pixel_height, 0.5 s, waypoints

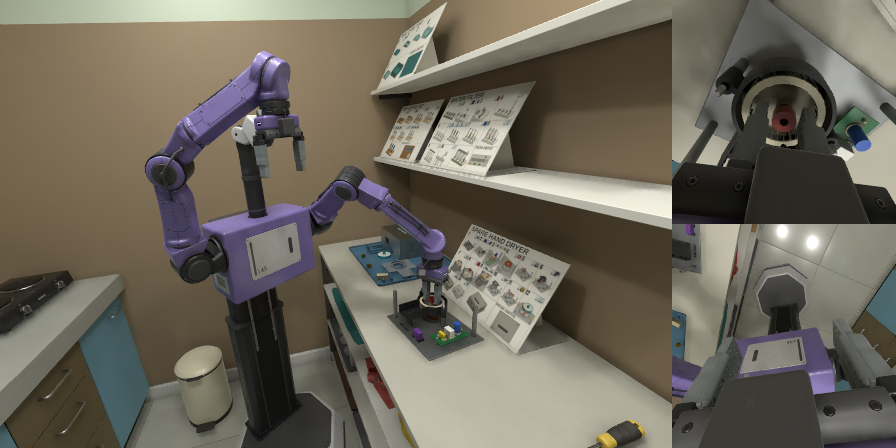R -134 84 742, 1 100 0, -71 0 -70, 94. L 288 591 938, 0 100 0, 68 0 -73, 31. Base. Camera 682, -2 30 95, 100 8 0

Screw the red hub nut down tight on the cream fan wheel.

R283168598500500500500 L431297090500448500492 B500500500
